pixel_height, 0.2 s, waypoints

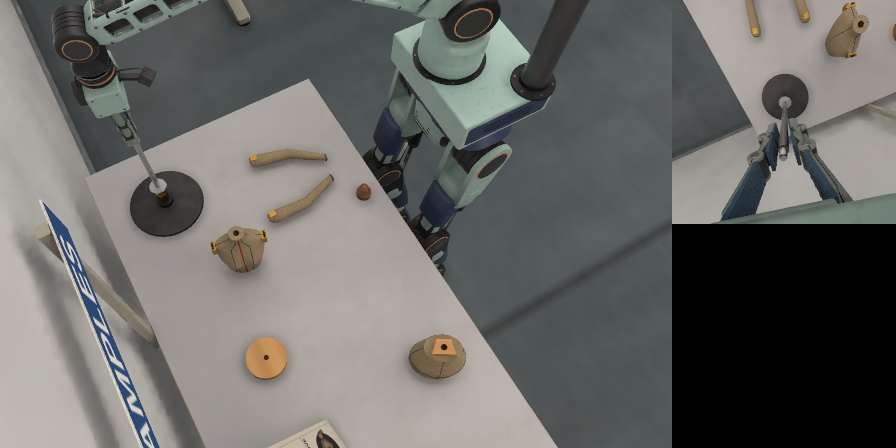R -396 1027 676, 0 100 1, 34 1 -94, 18. Base. Camera 1344, 1 91 42, 100 -1 0

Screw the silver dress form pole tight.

R128131317500502500482 B500501500
